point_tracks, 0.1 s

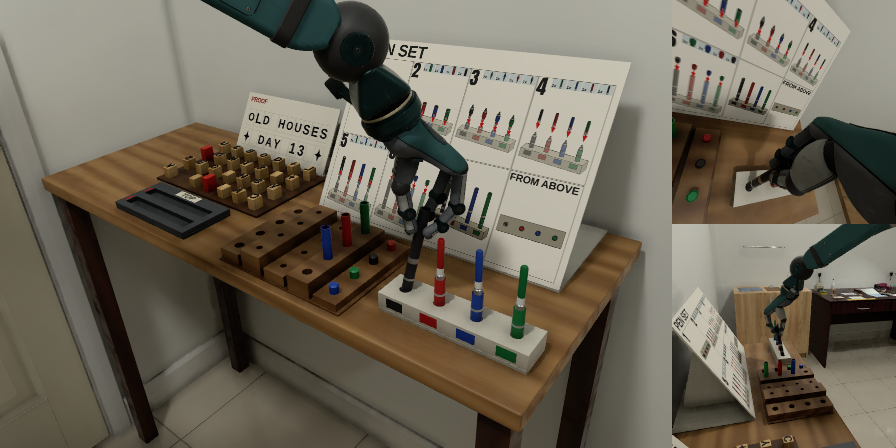R 102 0 685, -10 89 44, 98 0 21, 1, tips 15 37 124, 24 51 125, 5 55 125. Camera 1257, -7 -87 -48
0: (437.0, 126.7, 0.632)
1: (411.0, 222.8, 0.683)
2: (427.7, 222.8, 0.687)
3: (0.015, 0.037, 0.124)
4: (0.024, 0.051, 0.125)
5: (0.005, 0.055, 0.125)

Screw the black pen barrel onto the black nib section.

0: (442.6, 133.1, 0.614)
1: (414.0, 226.0, 0.676)
2: (430.5, 227.1, 0.678)
3: (0.016, 0.051, 0.119)
4: (0.023, 0.048, 0.124)
5: (0.005, 0.049, 0.122)
